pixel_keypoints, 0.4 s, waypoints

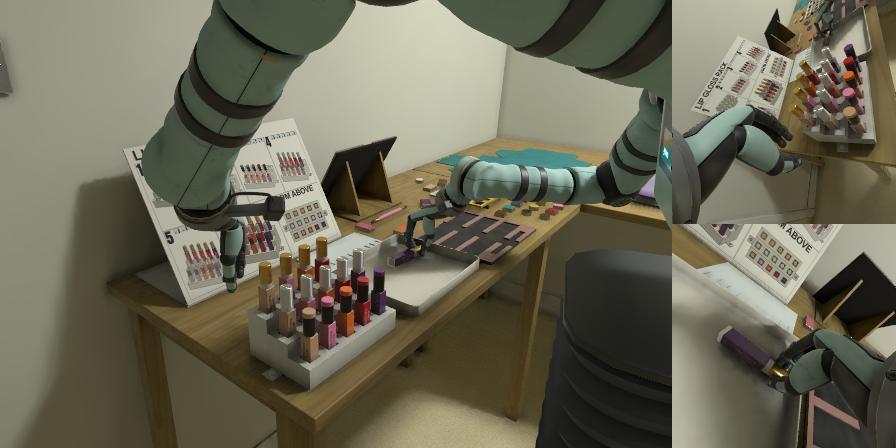R 176 54 1075, -12 96 27, -64 -28 71, 13, tips 12 27 105, 18 51 106, 3 52 105. L -129 66 626, 1 93 37, 6 37 -93, 21, tips 13 -22 104, 18 -56 105, 4 -56 105. Base. Camera 466, 0 -93 -37

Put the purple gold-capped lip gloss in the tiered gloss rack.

R589452498583534502576530494t502519493i499487495m500495498 L389441500395590497399565503t500500500i500500500m500500500
